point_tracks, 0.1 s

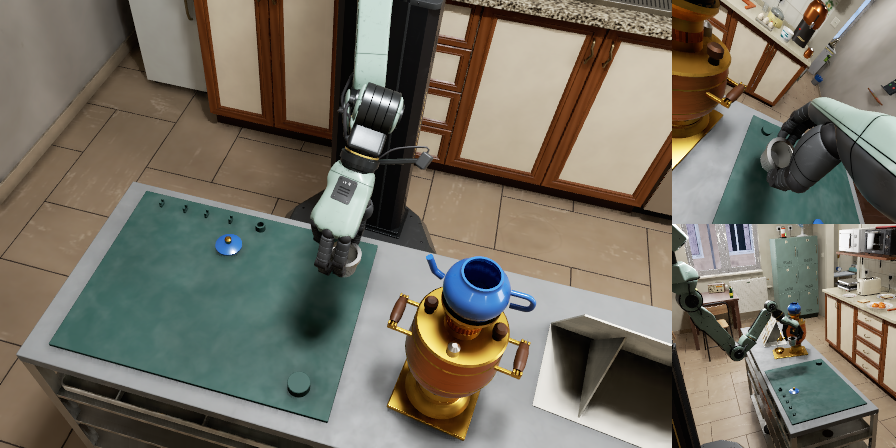R 15 51 1085, -4 63 77, -48 67 -57, 52, tips 20 19 149, 31 90 150, 8 90 150, -13 51 67. Base. Camera 1093, 4 -64 -77
0: (347.5, 207.5, 0.993)
1: (353.3, 238.0, 1.106)
2: (333.9, 266.4, 1.065)
3: (0.020, 0.019, 0.149)
4: (0.031, 0.090, 0.150)
5: (0.008, 0.090, 0.150)
6: (-0.013, 0.051, 0.067)
base: (0.000, 0.000, 0.000)

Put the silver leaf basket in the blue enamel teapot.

0: (348.2, 206.7, 0.958)
1: (352.2, 241.5, 1.067)
2: (336.7, 265.1, 1.033)
3: (0.020, 0.029, 0.147)
4: (0.030, 0.085, 0.149)
5: (0.008, 0.085, 0.149)
6: (-0.013, 0.051, 0.068)
